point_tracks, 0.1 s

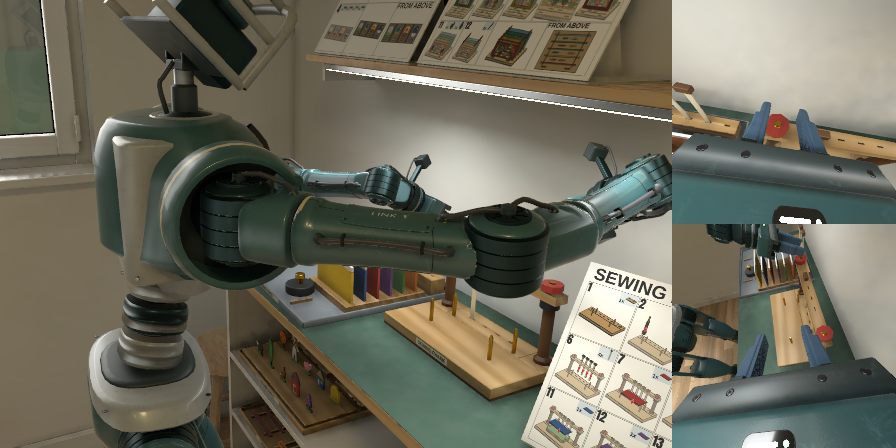R 339 19 1023, -39 36 85, 88 -13 45, 47. L 252 -4 1350, 77 34 54, 46 28 -84, 37. Base. Camera 615, 2 -95 -30
0: (601.2, 206.3, 0.921)
1: (530.3, 237.5, 1.008)
2: (560.8, 231.7, 1.038)
10: (413.7, 201.2, 1.286)
11: (462.1, 225.0, 1.326)
12: (445.5, 217.6, 1.374)
base: (0.000, 0.000, 0.000)

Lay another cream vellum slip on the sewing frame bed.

0: (601.1, 206.2, 0.921)
1: (530.2, 237.4, 1.008)
2: (560.7, 231.6, 1.038)
10: (402.3, 193.1, 1.325)
11: (449.5, 216.8, 1.366)
12: (433.8, 210.0, 1.414)
